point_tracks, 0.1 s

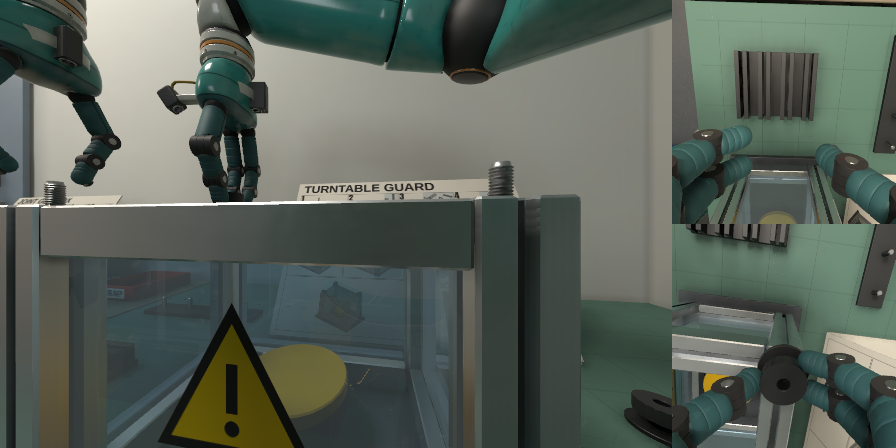R -129 -35 271, 0 100 1, -1 -1 100, 24, tips 0 -23 145, 12 18 146, -12 19 146. L -302 -61 231, 0 100 0, 19 0 98, 43, tips 0 31 145, 12 -30 146, -12 -30 146. Base. Head -17 0. Camera 177, 0 -100 0
0: (227.8, 94.3, 0.270)
1: (219.4, 191.4, 0.249)
2: (236.3, 195.9, 0.293)
3: (0.000, -0.023, 0.145)
4: (0.012, 0.018, 0.146)
5: (-0.012, 0.019, 0.146)
10: (42.8, 48.2, 0.232)
11: (82.5, 171.2, 0.262)
12: (-9.8, 154.9, 0.200)
13: (0.000, 0.031, 0.145)
14: (0.012, -0.030, 0.146)
15: (-0.012, -0.030, 0.146)
base: (0.000, 0.000, 0.000)
head: (-0.300, 0.000)

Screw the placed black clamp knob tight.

0: (228.0, 93.9, 0.270)
1: (217.9, 192.0, 0.258)
2: (238.0, 194.8, 0.284)
3: (0.000, -0.012, 0.142)
4: (0.012, 0.010, 0.144)
5: (-0.012, 0.011, 0.143)
10: (42.9, 49.6, 0.232)
11: (82.5, 172.4, 0.262)
12: (-10.3, 156.2, 0.200)
14: (0.012, -0.029, 0.146)
15: (-0.012, -0.029, 0.146)
head: (-0.297, 0.000)
